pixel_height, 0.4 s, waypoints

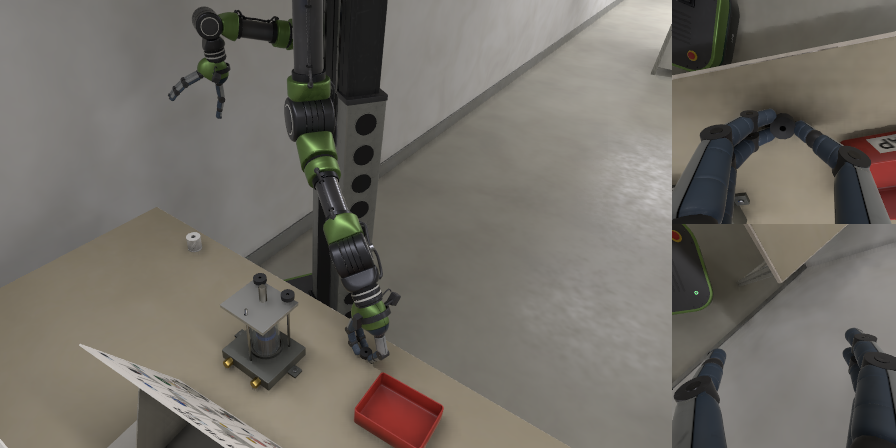R -390 610 1399, -48 85 -20, -79 -52 -33, 126, tips 0 -75 146, 12 74 147, -12 74 147. L 97 865 707, 0 100 -1, 61 0 -79, 18, tips 0 19 145, 12 -17 146, -12 -16 147. Base. Camera 882, 2 59 80, 100 -4 0

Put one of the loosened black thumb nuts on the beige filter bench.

R196104272500500500500i500500500m500500500 L366347032500500500508t500504501i500495500m500495500 B500500500
